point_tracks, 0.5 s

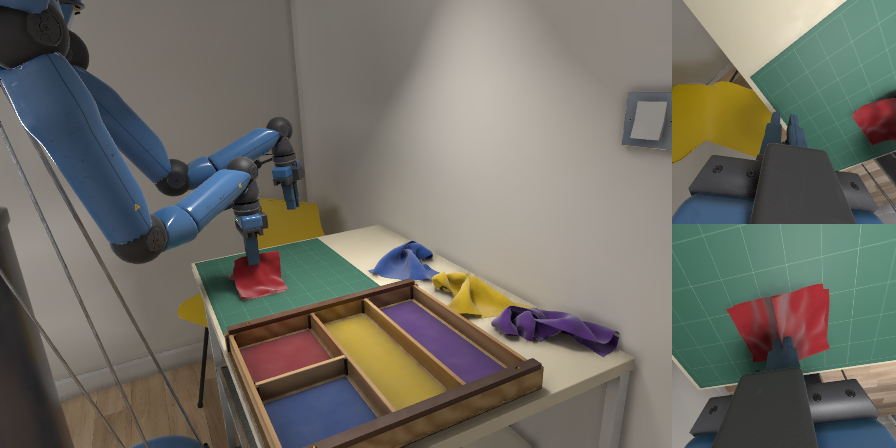R -210 89 1153, 6 95 31, 40 26 -88, 2. L -130 -60 1370, 14 93 34, -36 37 -86, 12. Base. Camera 1286, -7 -95 -31
0: (246.2, 212.7, 1.117)
1: (251.0, 256.6, 1.163)
2: (253.1, 259.5, 1.144)
10: (284.8, 164.4, 1.329)
11: (289.6, 205.0, 1.356)
12: (294.2, 201.5, 1.384)
base: (0.000, 0.000, 0.000)

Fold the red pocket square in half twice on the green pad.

0: (243.8, 197.2, 1.112)
1: (248.7, 241.9, 1.159)
2: (250.7, 244.5, 1.139)
10: (284.8, 164.4, 1.329)
11: (289.5, 205.0, 1.356)
12: (294.2, 201.5, 1.384)
